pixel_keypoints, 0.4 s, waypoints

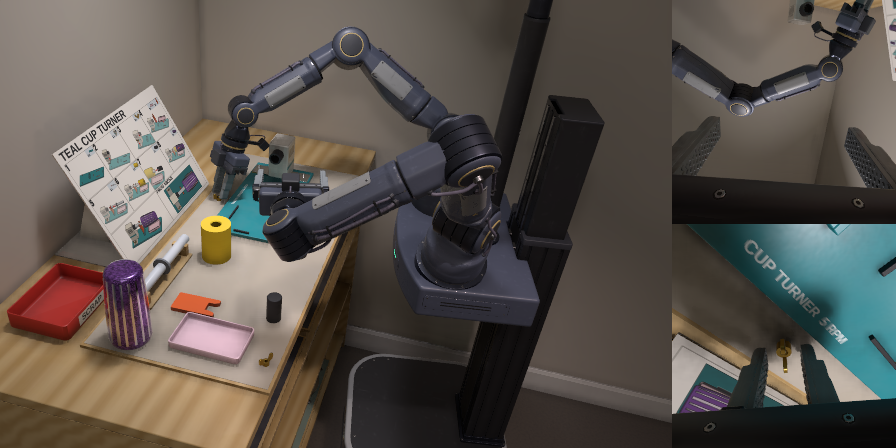R -304 -86 1643, -32 88 36, 61 48 -63, 28. L -87 -92 1223, -4 -49 87, -100 -2 -6, 110. Base. Camera 892, 9 -83 -55

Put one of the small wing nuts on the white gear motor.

R396391503382451497386456508 L454471500422427500488430500 B500500500
